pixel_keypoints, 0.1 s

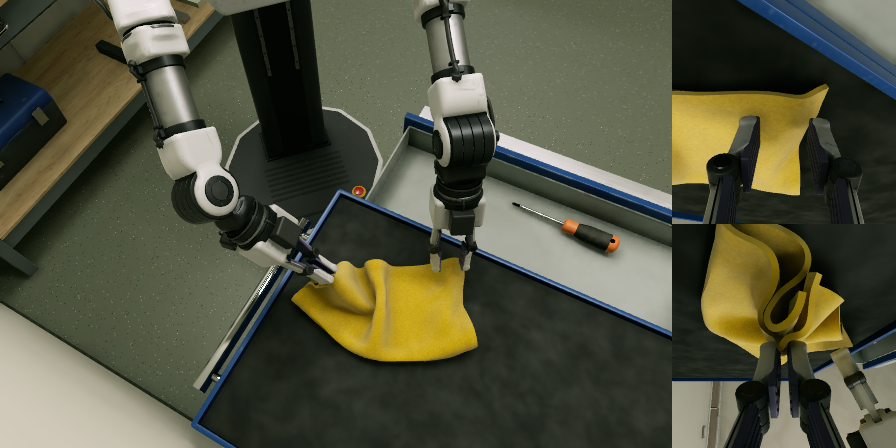R -19 72 785, 68 50 53, 27 -85 45, 4. L 182 57 829, 6 77 64, 100 -6 -2, 33. Camera 1766, -5 -48 -88

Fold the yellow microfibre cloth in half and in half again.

R427511500484578501489561499 L621460508632550504599552504
